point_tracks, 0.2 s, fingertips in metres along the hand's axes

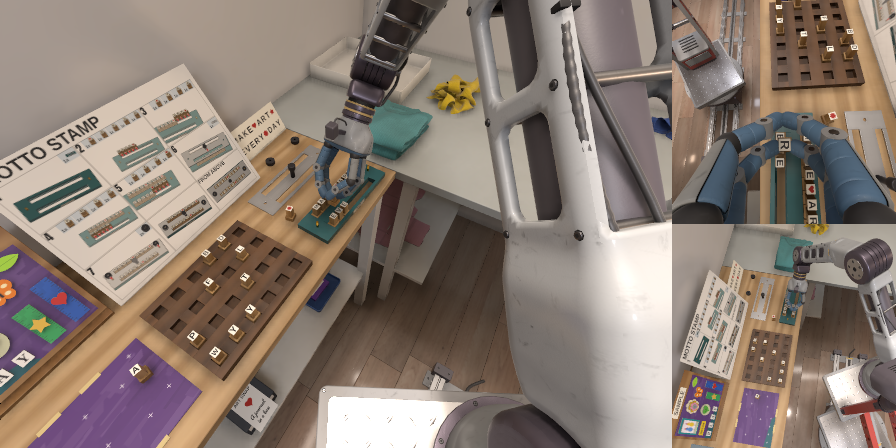R -10 -68 661, -32 88 35, -83 -44 34, 0, tips 18 -6 146, 18 4 146, -18 13 146, -18 -12 146. Base. Head 2 52. Camera 578, 0 -61 -79
0: (349.8, 133.7, 0.619)
1: (334.4, 192.3, 0.658)
2: (326.4, 188.4, 0.665)
3 thumb: (0.018, -0.006, 0.146)
4 index: (0.018, 0.004, 0.146)
5 middle: (-0.018, 0.013, 0.146)
6 ring: (-0.018, -0.012, 0.146)
base: (0.000, 0.000, 0.000)
head: (0.040, 0.910)

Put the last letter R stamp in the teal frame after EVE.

0: (363.1, 128.2, 0.643)
1: (347.3, 185.0, 0.683)
2: (339.4, 181.2, 0.689)
3 thumb: (0.018, 0.008, 0.138)
4 index: (0.018, -0.019, 0.132)
5 middle: (-0.018, -0.011, 0.134)
6 ring: (-0.018, 0.013, 0.133)
head: (0.042, 0.910)
